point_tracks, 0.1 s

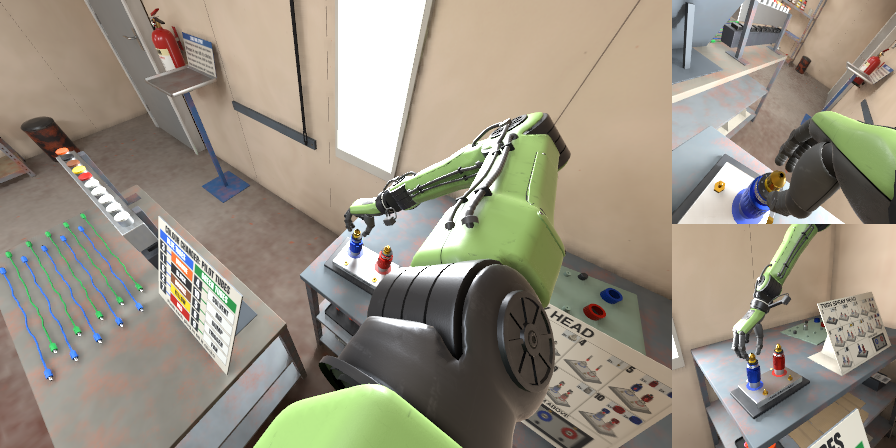R 70 18 831, -7 68 73, -84 -43 33, 32, tips 15 23 124, 24 70 126, 7 70 125, -10 40 66. Base. Head -52 50. Camera 1644, 0 -64 -77
0: (362.6, 200.7, 0.743)
1: (364.2, 232.4, 0.822)
2: (350.1, 225.2, 0.839)
3: (0.015, 0.023, 0.124)
4: (0.024, 0.070, 0.126)
5: (0.007, 0.070, 0.125)
6: (-0.010, 0.040, 0.066)
base: (0.000, 0.000, 0.000)
head: (-0.909, 0.873)

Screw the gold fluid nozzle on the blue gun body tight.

0: (359.6, 204.2, 0.739)
1: (363.4, 233.1, 0.825)
2: (349.1, 226.6, 0.840)
6: (-0.010, 0.040, 0.065)
